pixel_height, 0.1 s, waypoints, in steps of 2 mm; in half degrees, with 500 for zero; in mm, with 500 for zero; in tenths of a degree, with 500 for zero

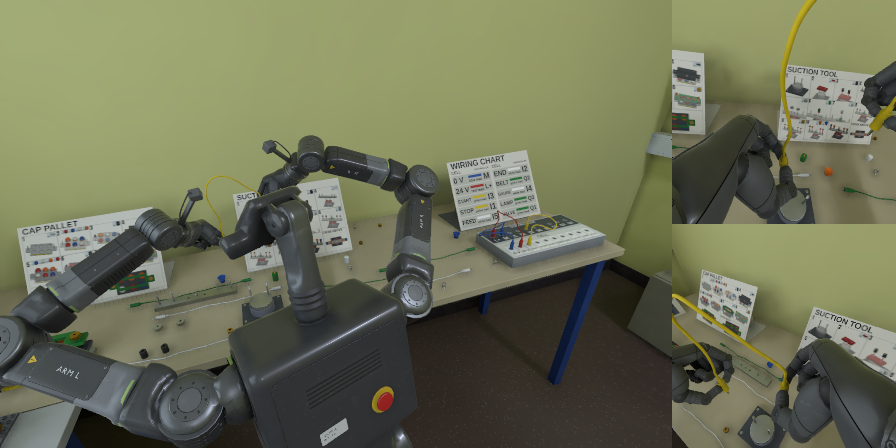R -234 372 837, -47 83 -29, -52 0 85, 2, tips 18 34 107, 18 56 108, 7 45 63, -10 43 56, -22 42 51. L -328 440 782, 59 72 35, 52 -1 -85, 1, tips 18 -34 106, 18 -56 108, 7 -44 66, -10 -40 58, -21 -40 53. Base. Camera 1496, -3 46 89, 100 6 0

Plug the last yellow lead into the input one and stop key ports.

R263237521494500509499t500503498i502493496m500500500r500500500l500500500 L224233546498500507499t500497498i501507497m500499497r500499499l500499499 B500500500
